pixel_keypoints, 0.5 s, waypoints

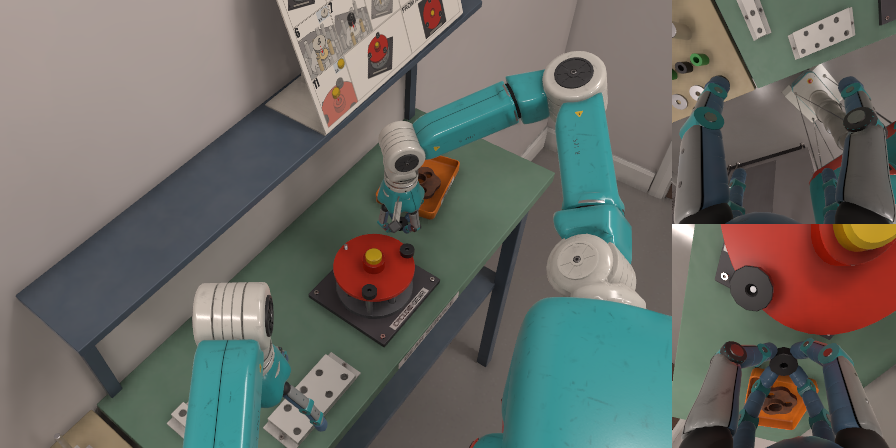R 125 -4 1313, 7 58 81, -57 -64 51, 22, tips 0 -18 122, 18 0 123, 0 17 122, -17 0 122. L -89 228 831, 5 64 77, 27 -75 61, 126, tips 0 73 123, 73 0 123, 0 -73 123, -73 0 123. Camera 1100, -5 -64 -77

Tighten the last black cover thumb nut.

R520449458524510469510508453t500514493i479500488m500479488r521500488 L411703501445697500405856501
